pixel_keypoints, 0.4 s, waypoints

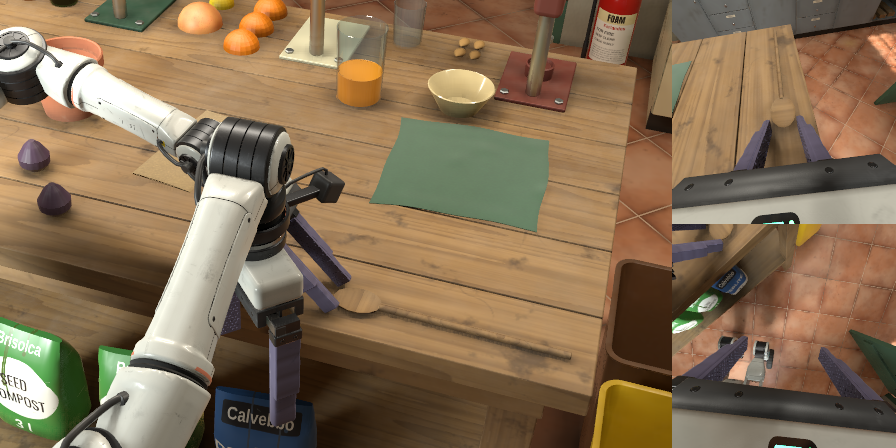R -84 145 974, -4 78 62, 46 56 -69, 128. L -4 88 1289, 63 72 29, -30 58 -76, 46. Camera 886, 4 -78 -62

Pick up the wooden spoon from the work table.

R416578500 L440500501486627492507563508
